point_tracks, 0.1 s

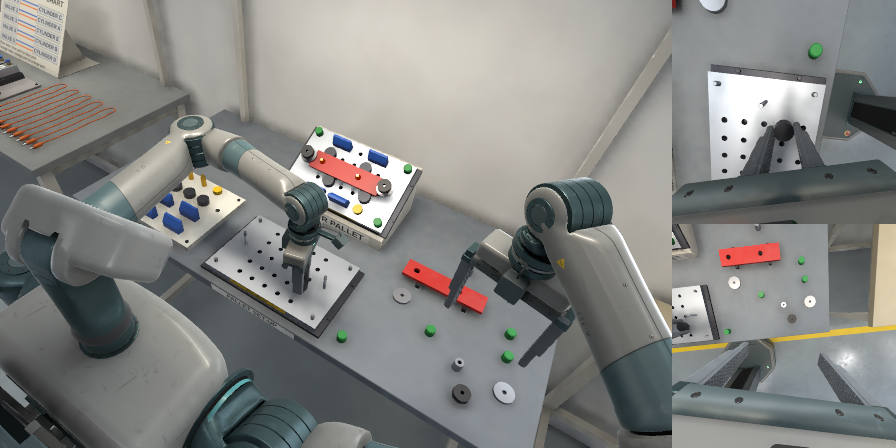R 244 166 653, -9 70 71, 69 55 -46, 128. L -85 141 989, -10 70 70, -28 66 -70, 35. Base. Camera 867, 9 -70 -71
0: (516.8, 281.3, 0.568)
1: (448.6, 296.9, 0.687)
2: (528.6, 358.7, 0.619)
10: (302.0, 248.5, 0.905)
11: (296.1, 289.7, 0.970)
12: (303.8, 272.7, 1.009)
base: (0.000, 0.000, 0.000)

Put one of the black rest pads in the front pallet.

0: (516.8, 281.4, 0.568)
1: (448.6, 296.9, 0.687)
2: (528.7, 358.7, 0.619)
10: (301.4, 249.5, 0.908)
11: (296.4, 288.9, 0.977)
12: (302.7, 275.0, 1.008)
base: (0.000, 0.000, 0.001)
